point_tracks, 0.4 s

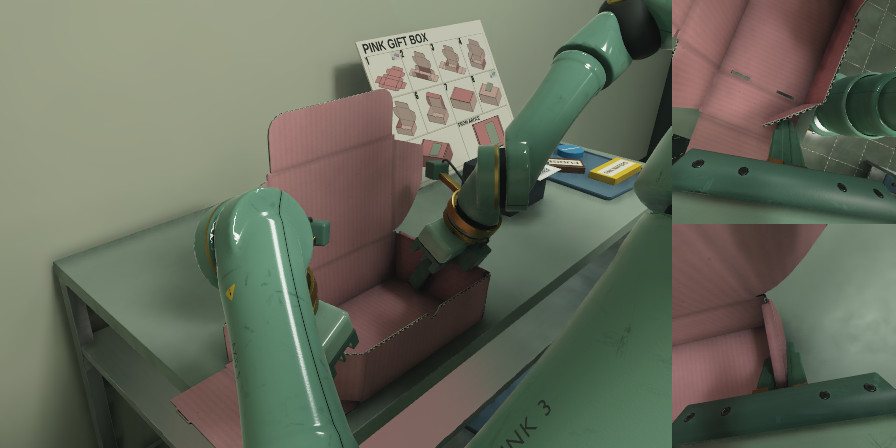R 122 75 846, -34 62 71, 73 -30 62, 9. L -20 159 615, 21 69 69, 81 27 -52, 0. Base. Camera 1290, 1 -89 -45
0: (463.8, 223.6, 0.761)
1: (415.1, 279.6, 0.837)
2: (428.2, 272.2, 0.855)
10: (283.5, 308.1, 0.532)
11: (322.9, 381.6, 0.610)
12: (307.5, 373.7, 0.620)
base: (0.000, 0.000, 0.000)

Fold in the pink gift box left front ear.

0: (464.6, 225.5, 0.761)
1: (417.1, 279.7, 0.840)
2: (426.0, 274.6, 0.852)
10: (306.1, 277.7, 0.577)
11: (339.8, 349.5, 0.655)
12: (325.1, 342.6, 0.665)
